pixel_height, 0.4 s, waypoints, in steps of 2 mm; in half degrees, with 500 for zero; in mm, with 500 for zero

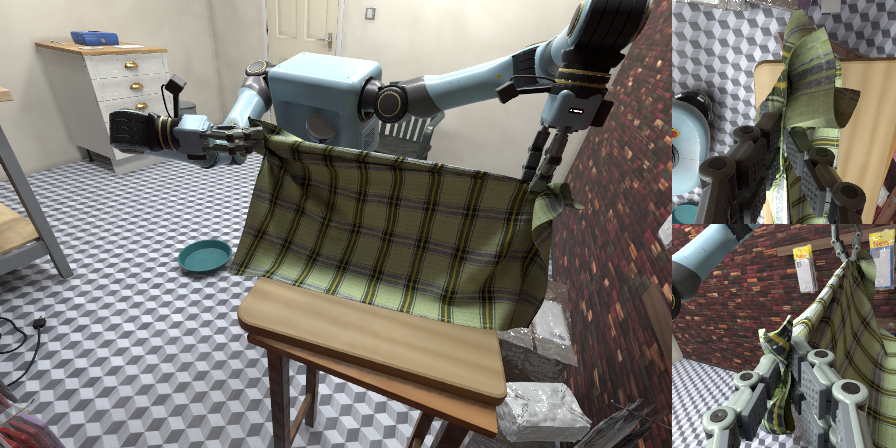R -134 199 608, 99 0 10, 10 17 -98, 3. L 348 206 483, -3 100 -6, -32 -7 -94, 4. Camera 1174, 4 54 84, 100 -7 0

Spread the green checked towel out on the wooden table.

R258137487500500500497 L536184484500500500496
